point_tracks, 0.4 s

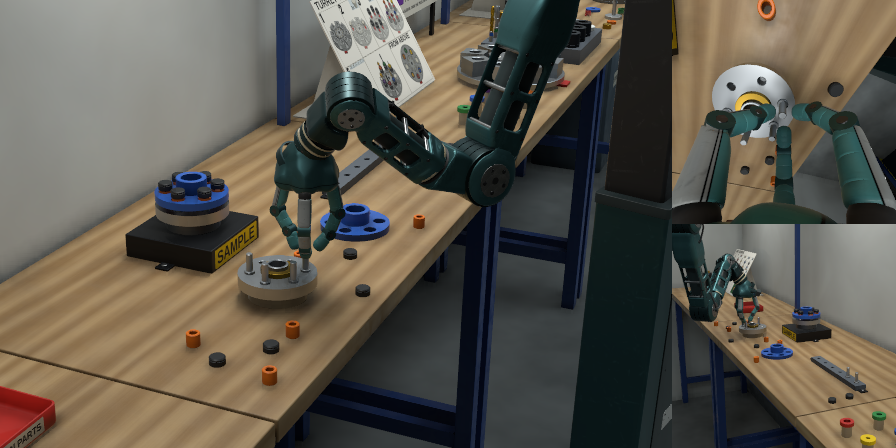R -43 29 1667, -1 92 39, 84 22 -50, 22, tips 0 -20 152, 17 10 152, -17 10 152. Base. Camera 760, 1 -92 -39
0: (306.1, 166.5, 1.620)
1: (294.3, 239.1, 1.677)
2: (317.6, 245.7, 1.656)
3: (0.000, -0.020, 0.152)
4: (0.017, 0.010, 0.152)
5: (-0.017, 0.010, 0.152)
base: (0.000, 0.000, 0.000)

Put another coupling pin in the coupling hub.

0: (305.8, 125.0, 1.652)
1: (294.1, 196.9, 1.712)
2: (317.6, 204.2, 1.686)
3: (0.000, -0.022, 0.152)
4: (0.018, 0.011, 0.152)
5: (-0.018, 0.011, 0.152)
